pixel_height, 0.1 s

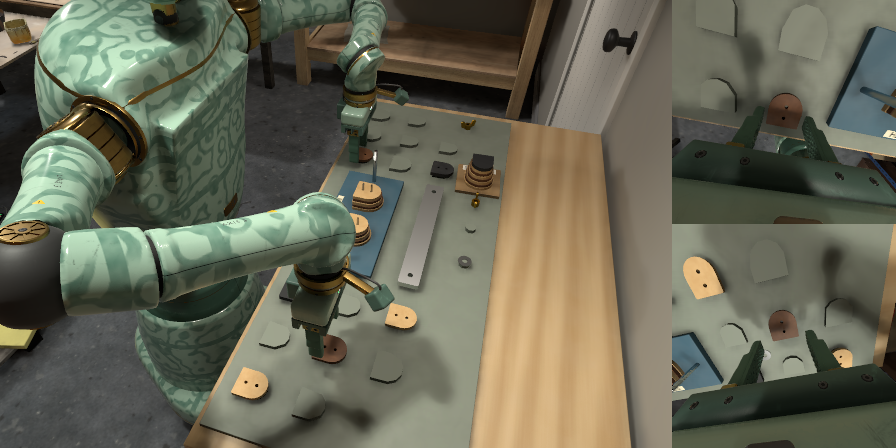R -20 617 408, 0 100 0, -30 0 -95, 59. L 47 651 901, 0 100 0, -31 0 -95, 54. Base. Camera 686, 0 70 71, 100 0 0

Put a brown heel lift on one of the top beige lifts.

R323329069 L357149031500500500500 B500500500
